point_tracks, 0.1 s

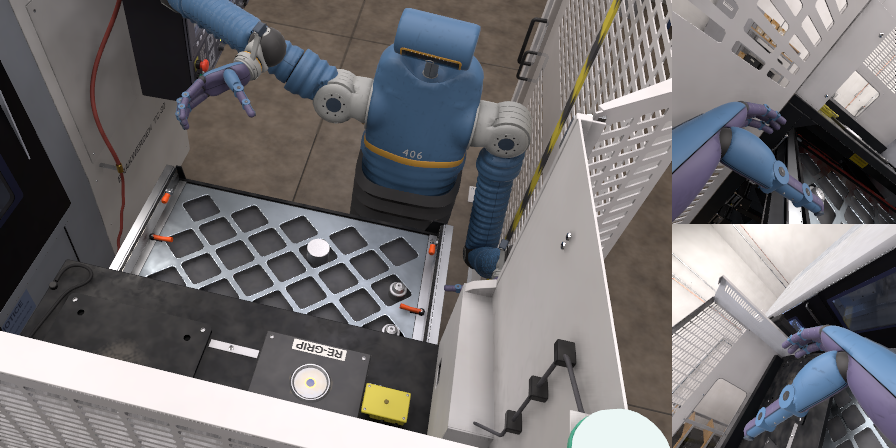R -241 -221 1284, 6 83 -56, -100 7 0, 116, tips 15 -27 139, 23 111 142, 6 111 142, -11 112 137. L 309 214 1582, -95 26 -17, -30 -72 62, 116, tips 15 27 139, 23 -111 142, 6 -111 142, -11 -111 137. Camera 1460, 7 -62 -78
0: (219.0, 72.7, 1.351)
1: (250.0, 111.6, 1.284)
2: (183.0, 116.2, 1.284)
3: (0.015, -0.027, 0.139)
4: (0.023, 0.111, 0.142)
5: (0.006, 0.111, 0.142)
6: (-0.011, 0.112, 0.137)
10: (502.1, 295.4, 1.602)
11: (447.3, 287.2, 1.624)
12: (470.4, 331.2, 1.540)
13: (0.015, 0.027, 0.139)
14: (0.023, -0.111, 0.142)
15: (0.006, -0.111, 0.142)
16: (-0.011, -0.111, 0.137)

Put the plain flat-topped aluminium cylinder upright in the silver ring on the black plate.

0: (216.6, 80.0, 1.357)
1: (254.3, 116.6, 1.299)
2: (187.5, 125.5, 1.285)
10: (501.8, 295.5, 1.602)
11: (447.0, 287.3, 1.624)
12: (470.1, 331.2, 1.540)
